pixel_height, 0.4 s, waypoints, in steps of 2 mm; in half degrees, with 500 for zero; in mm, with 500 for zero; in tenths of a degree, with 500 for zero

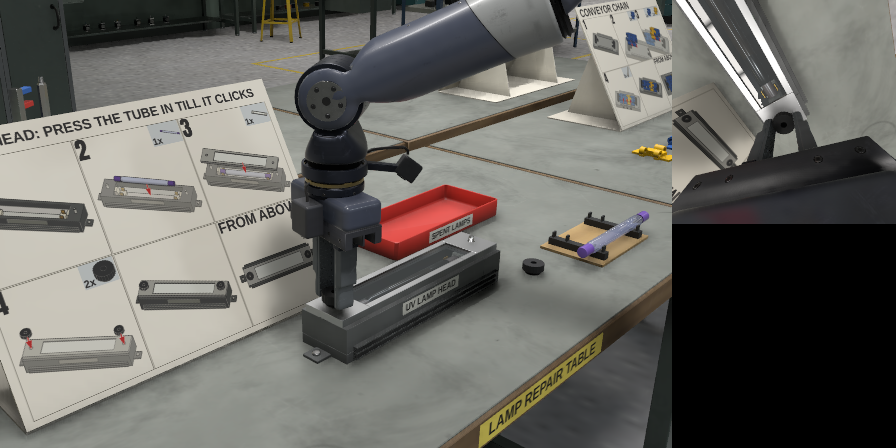R -3 392 779, -1 100 0, 55 0 -84, 28. Base. Camera 1316, 0 37 93, 100 0 0

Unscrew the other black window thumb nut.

R335288463500400500472 B500500500
